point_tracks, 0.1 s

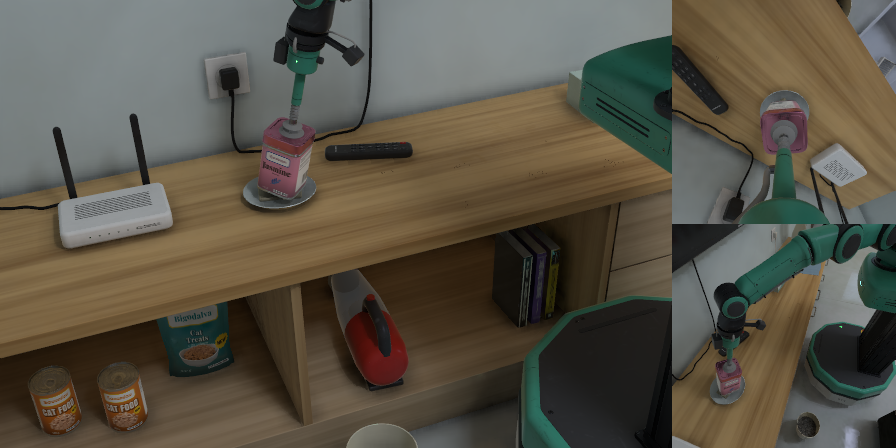R -79 -160 1473, -17 78 60, -40 51 -77, 0. Camera 1237, -5 -85 -53
0: (300.0, 71.2, 1.400)
1: (292.8, 129.4, 1.480)
2: (287.9, 134.3, 1.465)

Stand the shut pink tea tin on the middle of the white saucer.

0: (299.6, 72.1, 1.401)
1: (292.4, 130.2, 1.481)
2: (287.4, 135.0, 1.466)
